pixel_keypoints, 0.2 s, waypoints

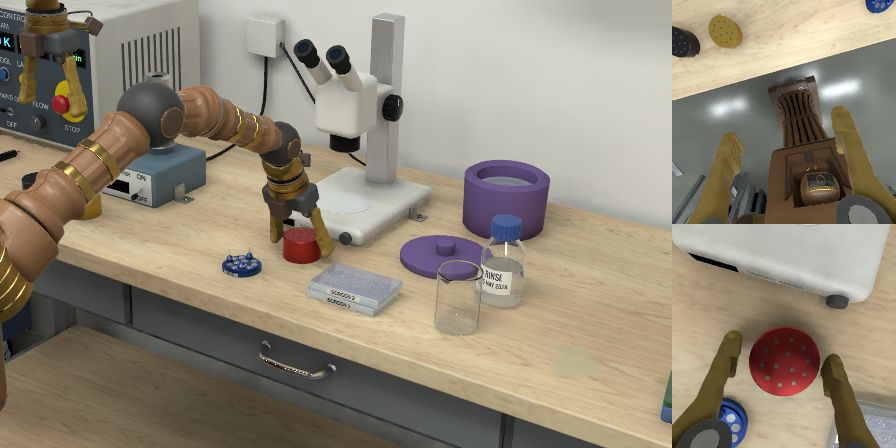R -59 28 1939, 16 75 64, 85 22 -48, 90. L -456 -196 1805, -3 92 40, 85 24 -47, 100. Camera 834, 3 -92 -40

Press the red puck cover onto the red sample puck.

R452442500439511500492533500 L213208500245328500192307500
